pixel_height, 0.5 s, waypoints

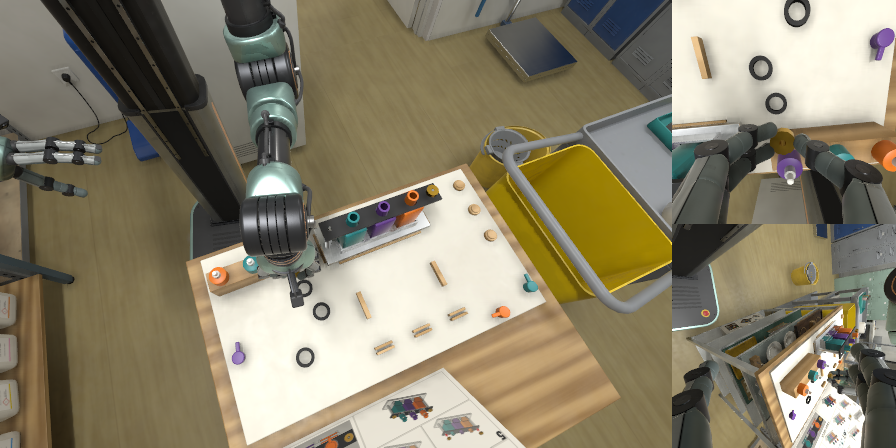R -436 496 293, 74 65 16, 64 -76 10, 126, tips 0 -75 146, 12 74 147, -12 74 147. L -55 568 136, 0 100 0, -97 0 -24, 16, tips 0 18 145, 12 -15 147, -12 -16 146. Base. Camera 692, 5 92 38, 100 -5 0

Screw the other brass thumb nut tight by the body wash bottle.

R083173196500500500500t500500500i500500500m500500500 L317227162500413500485t500489496i500511496m500508497 B500500500
